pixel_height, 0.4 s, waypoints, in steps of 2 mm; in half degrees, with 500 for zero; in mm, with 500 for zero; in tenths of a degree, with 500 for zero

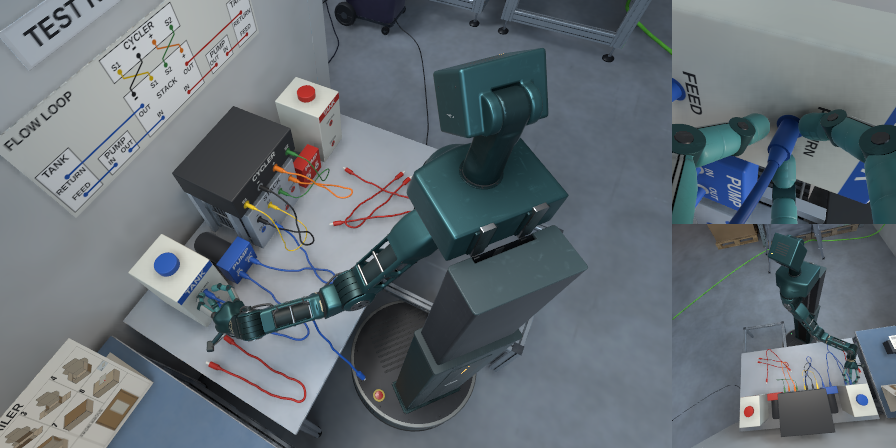R -431 1085 407, -71 26 66, 3 -92 40, 26, tips 0 -21 152, 19 11 152, -19 11 152. Base. Camera 2055, -6 86 50, 100 6 0

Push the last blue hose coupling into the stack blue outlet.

R210347498500500500501t500499500i501501500m500500500 B500500500
